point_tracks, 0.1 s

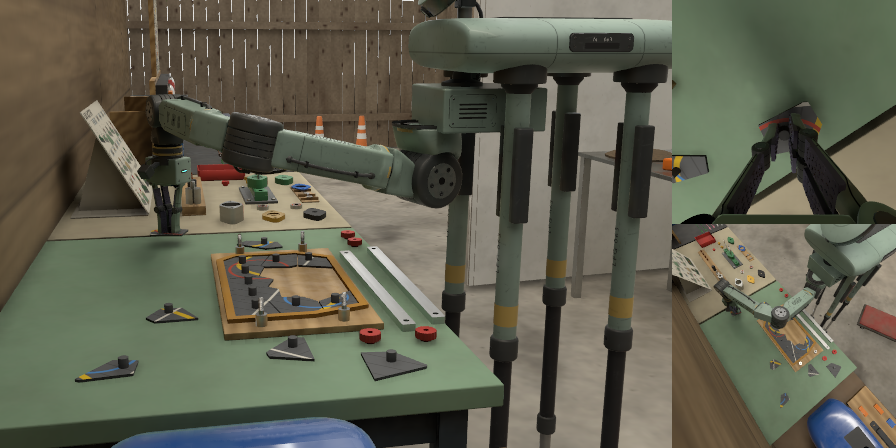R -359 1 1697, 0 97 23, -88 -11 46, 12. Base. Camera 428, 0 -97 -22
0: (167.4, 168.7, 1.670)
1: (175.6, 224.2, 1.690)
2: (164.1, 222.6, 1.704)
base: (0.000, 0.000, 0.000)

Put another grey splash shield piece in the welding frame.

0: (173.5, 154.3, 1.644)
1: (180.1, 210.4, 1.668)
2: (171.8, 209.7, 1.675)
